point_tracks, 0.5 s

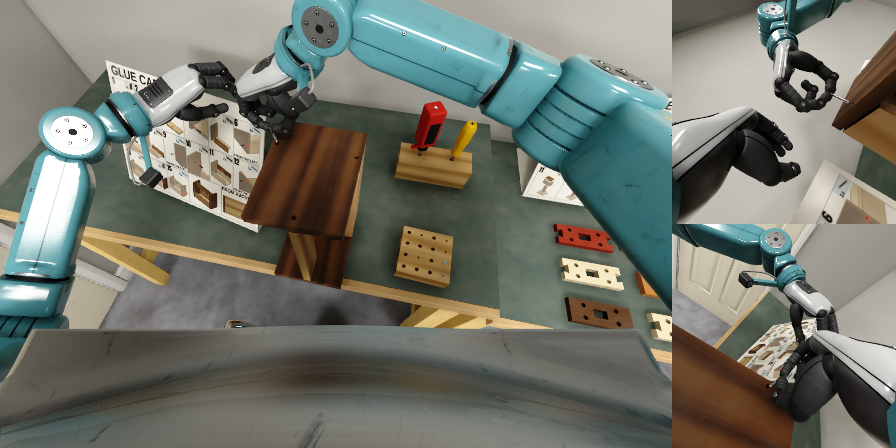R -107 -157 495, 0 47 88, -93 -33 18, 0, tips 18 37 106, 19 53 107, 7 44 68. L -194 -221 516, 42 -25 87, -62 62 48, 21, tips 15 -29 124, 21 -64 126, 4 -65 125. Base. Head 0 62. Camera 1478, 0 -47 -88
0: (253.9, 62.4, 0.390)
1: (276.8, 131.8, 0.494)
2: (266.3, 128.7, 0.497)
3: (0.018, 0.037, 0.106)
4: (0.019, 0.053, 0.107)
5: (0.007, 0.044, 0.068)
10: (161.6, 87.9, 0.412)
11: (220.4, 107.3, 0.526)
12: (230.5, 88.2, 0.507)
13: (0.015, -0.029, 0.124)
14: (0.021, -0.064, 0.126)
15: (0.004, -0.065, 0.125)
base: (0.000, 0.000, 0.000)
head: (0.000, 1.084)

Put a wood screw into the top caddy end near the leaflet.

0: (255.4, 68.9, 0.398)
1: (277.6, 135.8, 0.502)
2: (267.3, 132.7, 0.505)
3: (0.018, 0.038, 0.105)
4: (0.020, 0.051, 0.106)
10: (161.6, 87.9, 0.412)
11: (220.3, 107.4, 0.526)
12: (230.6, 88.1, 0.506)
13: (0.015, -0.028, 0.125)
